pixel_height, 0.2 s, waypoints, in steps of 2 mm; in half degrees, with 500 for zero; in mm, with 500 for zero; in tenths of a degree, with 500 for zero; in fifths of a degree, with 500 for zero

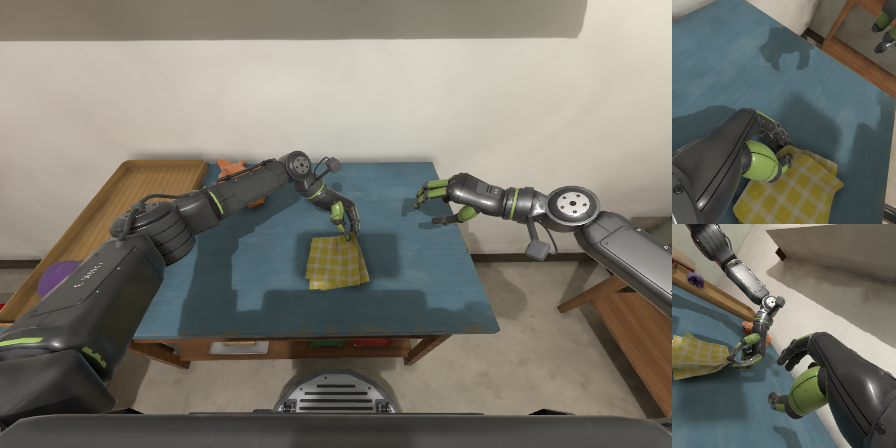R 203 409 359, -49 82 29, -71 -57 41, 40, tips 15 19 124, 24 74 125, 6 74 125, -10 40 66, -21 39 60. L 35 526 376, 27 66 -70, -65 -42 -63, 1, tips 15 -42 122, 23 -57 125, 7 -58 125, -10 -43 56, -22 -42 51. Base. Head 0 51. Camera 1331, 0 78 62, 100 0 0

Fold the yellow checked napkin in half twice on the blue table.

R428210461500500500501t500500500i500501500m500500500r500500500l500500500 L351234399498500503499t502487495i498508497m499508496r500500500l500500500 B500500500 E500499
